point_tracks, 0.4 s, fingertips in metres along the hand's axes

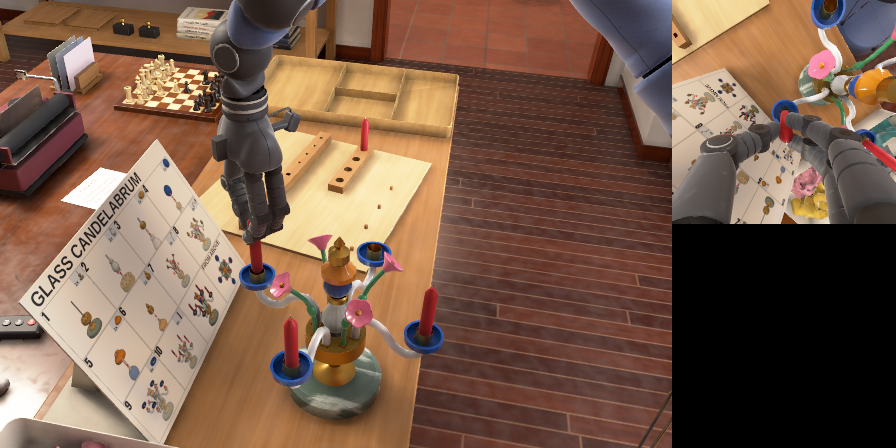R -120 -1 998, -1 81 58, 59 47 -65, 5, tips 0 -16 177, 15 10 178, -15 13 178. Base. Camera 861, 3 -80 -59
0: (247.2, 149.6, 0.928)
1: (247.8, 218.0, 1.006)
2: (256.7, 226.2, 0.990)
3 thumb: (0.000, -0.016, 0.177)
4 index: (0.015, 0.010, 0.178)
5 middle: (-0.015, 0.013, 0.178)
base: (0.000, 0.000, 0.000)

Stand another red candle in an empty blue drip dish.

0: (248.2, 156.3, 0.935)
1: (249.6, 224.6, 1.011)
2: (256.7, 231.2, 0.998)
3 thumb: (0.000, -0.012, 0.175)
4 index: (0.015, 0.009, 0.178)
5 middle: (-0.015, 0.009, 0.177)
